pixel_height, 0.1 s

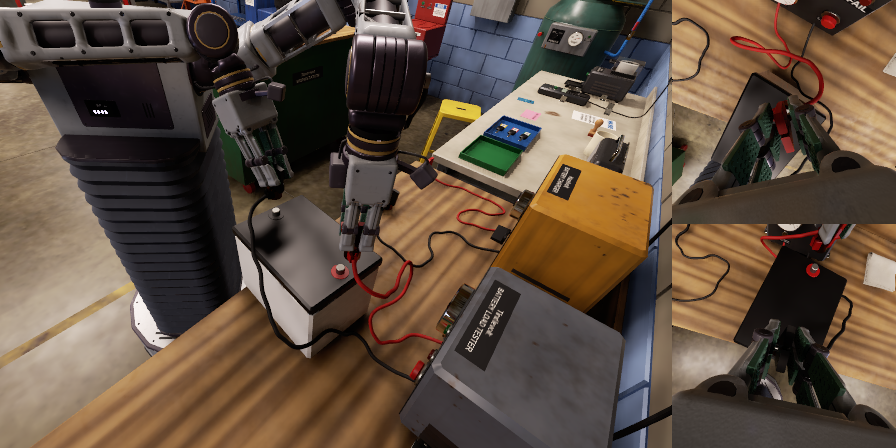R -88 336 497, 40 87 -30, -61 0 -79, 21. L 59 339 353, 0 100 0, 2 0 -100, 21. Camera 615, 5 67 74, 100 -8 0

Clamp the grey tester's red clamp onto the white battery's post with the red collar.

R273172279500500500479 L351236268500500500479
